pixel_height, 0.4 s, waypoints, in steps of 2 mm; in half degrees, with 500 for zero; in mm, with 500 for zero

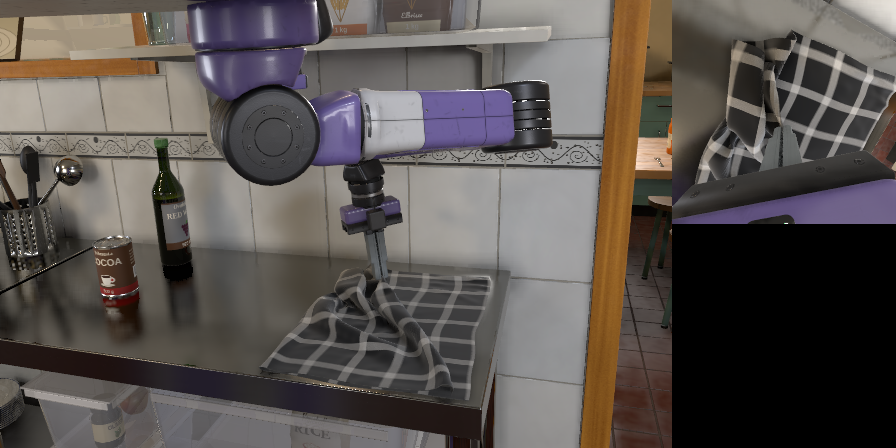R 64 472 1174, 12 99 -2, 96 -11 25, 2. Camera 1416, -1 30 95, 100 5 0

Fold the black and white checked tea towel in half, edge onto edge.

R391253494500513478503
